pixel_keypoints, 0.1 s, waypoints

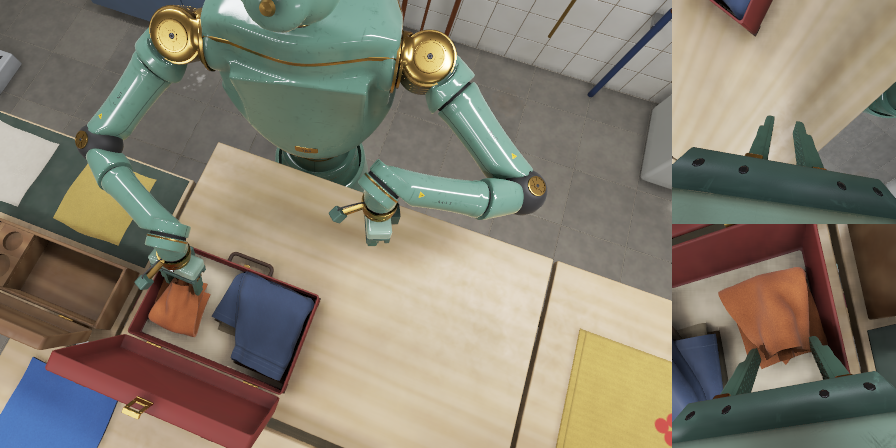R -368 145 1022, -14 58 80, -93 -36 10, 68. L 80 23 939, -3 45 89, -3 -90 44, 28. Base. Camera 1060, 0 -29 -96

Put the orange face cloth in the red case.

R340548501362596500334578499 L541475500534499500535528500 B500500500
